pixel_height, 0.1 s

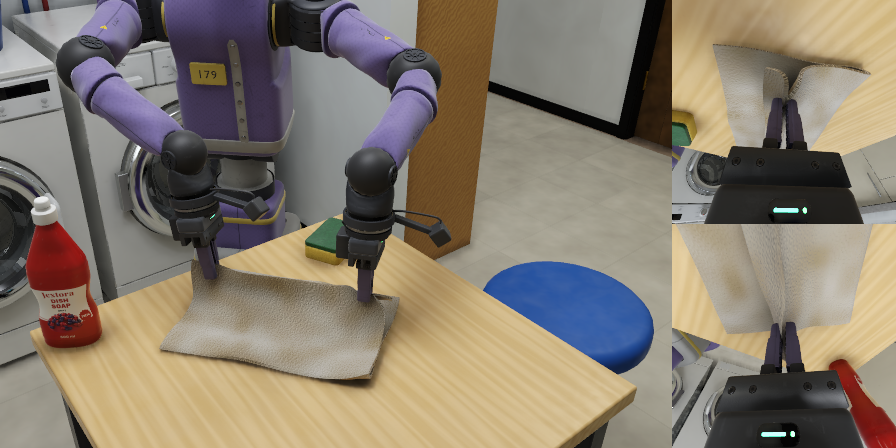R -183 570 844, 15 98 -14, -23 -10 -97, 4. L 42 571 791, -3 99 -10, -23 -10 -97, 5. Camera 638, 0 50 86, 100 0 0

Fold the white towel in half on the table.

R219266058509503497496 L368290057509503498495
